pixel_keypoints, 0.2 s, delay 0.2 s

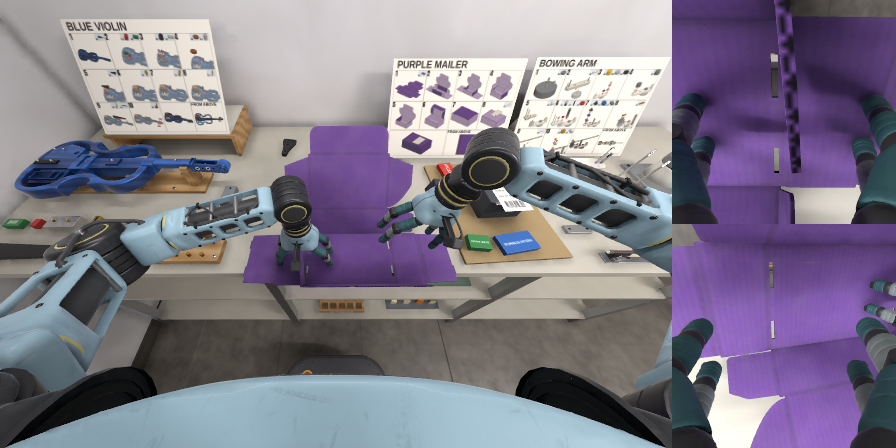R 160 22 496, -26 52 81, -97 -13 -23, 103, tips 19 -59 132, 19 60 132, -19 60 131, -19 -60 132. L -81 83 585, 0 57 82, -100 0 0, 112, tips 19 64 131, 19 -65 131, -19 -65 131, -19 64 131. Base. Head 0 55. Camera 541, 0 -57 -82

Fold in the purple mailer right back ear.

R636445615600498575574481559t500518500i500482500m500481500r500518500 L463512519447549515491549515t501496502i500501500m500501501r500494502 B500500500
